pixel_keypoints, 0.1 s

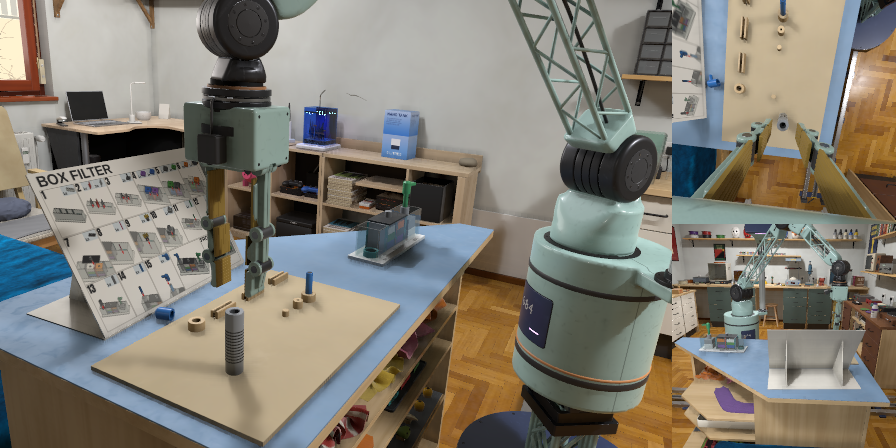R -143 71 756, -5 95 29, 88 19 -44, 48. Base. Camera 465, 6 -96 -29

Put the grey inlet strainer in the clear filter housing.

R400464503382575503419591503 B500500500
